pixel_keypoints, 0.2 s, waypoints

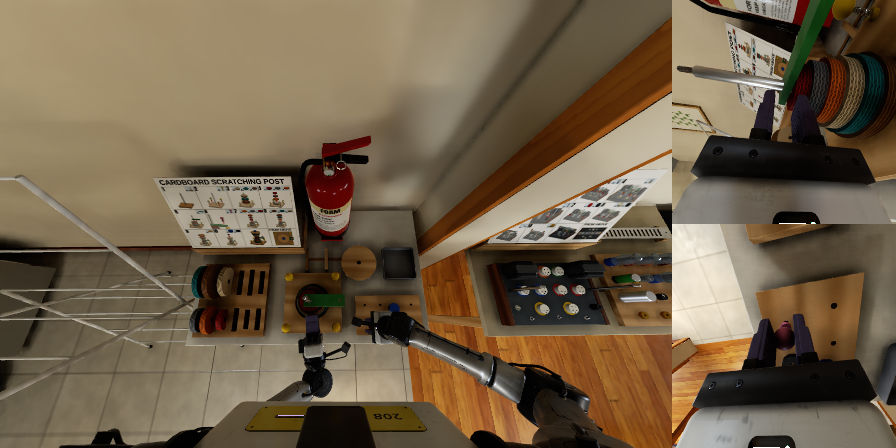R 124 360 793, -34 34 88, -1 -93 36, 24. L -78 311 735, -13 -93 35, 0 35 94, 24. Base. Head 0 69. Camera 913, 0 -36 -93

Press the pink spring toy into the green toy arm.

R552652483534657488533642483 L479702495476639489475639502 B500500500
